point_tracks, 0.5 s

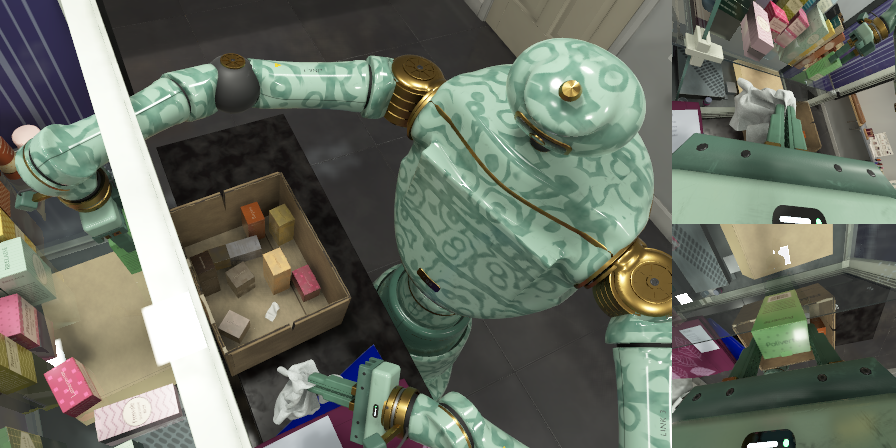R -354 7 812, 2 43 90, -42 -82 39, 60. L -28 242 736, -88 -14 45, 12 -99 -8, 3. Base. Camera 1171, 11 -49 -86
0: (89.7, 192.7, 0.704)
1: (130.0, 247.1, 0.797)
2: (118.0, 208.0, 0.828)
10: (389.9, 406.8, 0.683)
11: (317.1, 375.0, 0.735)
12: (315.4, 389.4, 0.737)
base: (0.000, 0.000, 0.000)

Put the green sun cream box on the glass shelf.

0: (89.4, 190.6, 0.700)
1: (127.4, 243.9, 0.794)
2: (116.8, 209.6, 0.822)
10: (390.1, 406.8, 0.683)
11: (317.3, 374.2, 0.735)
12: (315.5, 390.2, 0.737)
